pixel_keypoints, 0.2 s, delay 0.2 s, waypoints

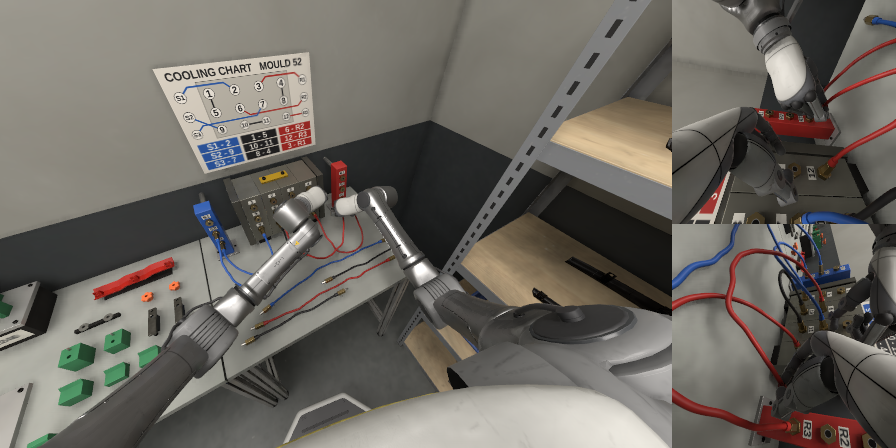R 24 -45 915, -11 6 99, -99 10 -12, 0, tips 18 40 122, 19 62 124, 7 48 70, -11 46 61. L -90 -82 841, -28 -3 96, -78 59 -21, 11, tips 17 -31 122, 18 -71 123, 7 -47 80, -11 -44 71. Base. Camera 713, 0 -69 -73

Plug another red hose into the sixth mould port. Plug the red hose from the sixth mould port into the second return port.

R515465478509472480504474478t501506498i501494497m500501500r500501499 L482463500473469501478465499t500500500i500500500m500500500r500500500 B500500500
